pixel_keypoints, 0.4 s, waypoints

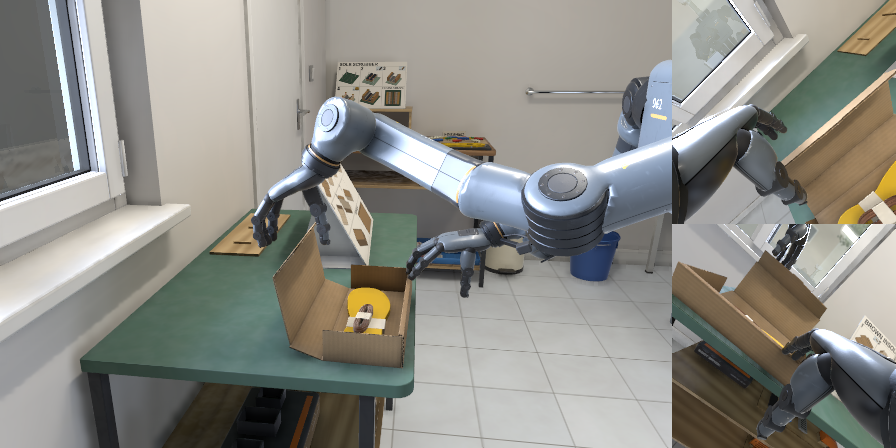R 212 120 1101, -34 88 33, -93 -36 -2, 96, tips 17 -13 122, 29 104 124, 6 107 125, -18 107 121. L -69 21 930, 7 96 28, 96 2 -29, 86, tips 16 5 124, 28 -97 125, 6 -98 124, -17 -97 121. Base. Camera 489, -1 -96 -29

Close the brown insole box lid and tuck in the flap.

R621521506625609505577586507t500500500i499487503m500486502r500500500 L450461518491553513440561515t500500500i501500500m500500500r500500500 B500500500
